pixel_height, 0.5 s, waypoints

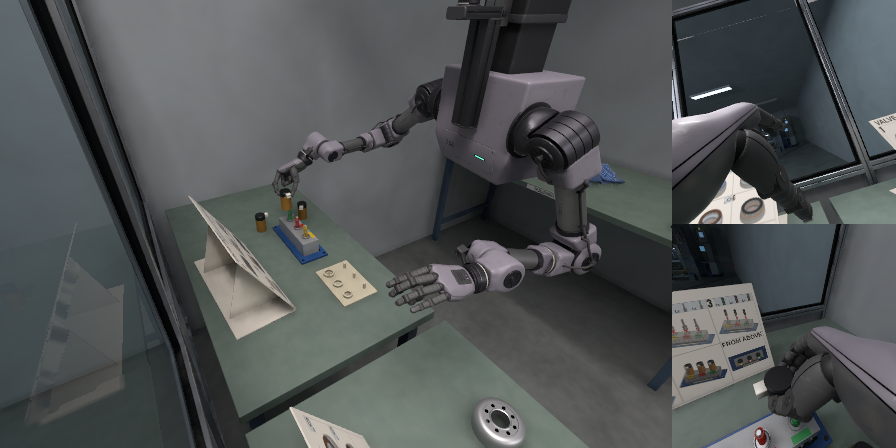R -192 584 1124, -9 82 -56, -99 1 17, 34, tips 14 21 124, 22 69 125, 5 69 125, -12 43 56, -28 40 51. L 143 506 510, -82 58 -7, 50 75 43, 96, tips 15 12 123, 26 -105 124, 5 -106 125, -16 -106 122, -40 -102 103. Base. Camera 786, 0 54 84, 100 0 0

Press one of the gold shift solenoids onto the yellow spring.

R291197203501430501486t504529492i499486496m500486495r500500500l500499500 L403294280 B500500500
